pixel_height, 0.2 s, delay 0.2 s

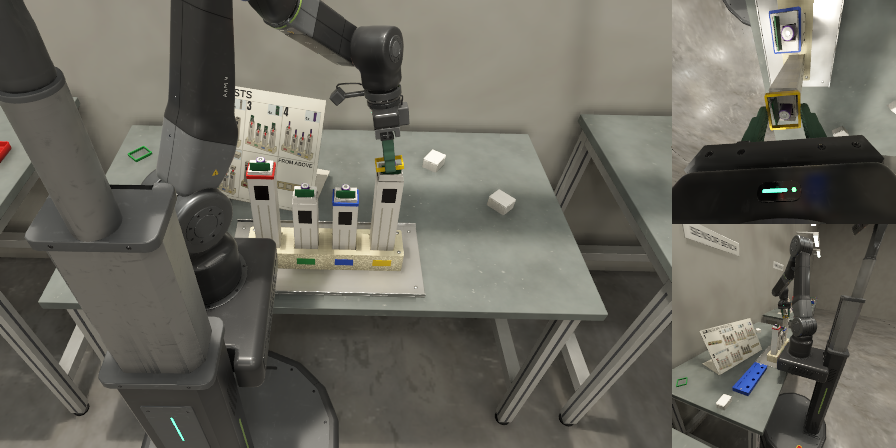R 119 619 785, 16 97 -20, 2 20 98, 46. Base. Camera 926, 1 72 70, 100 -2 0

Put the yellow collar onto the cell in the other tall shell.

R391162303498500507490 B500500500
